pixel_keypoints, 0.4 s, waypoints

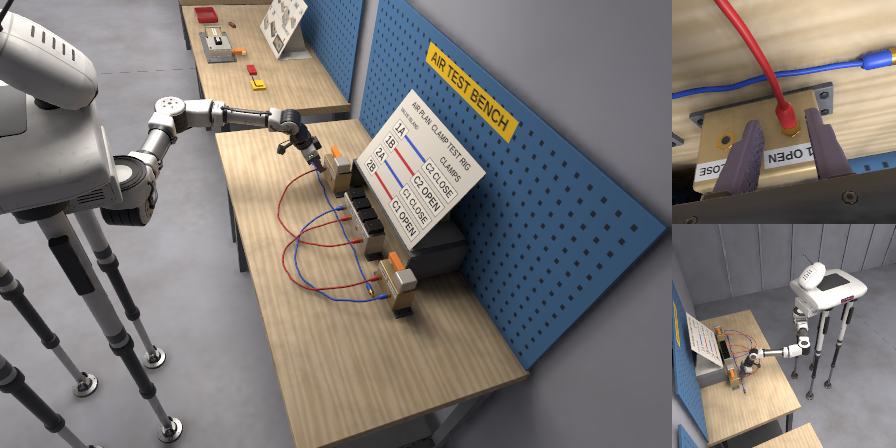R -60 -212 1518, 38 51 77, -32 -71 63, 35. Base. Camera 1880, 11 -69 -72

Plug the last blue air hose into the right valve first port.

R468374447483419446482407444 B500500500
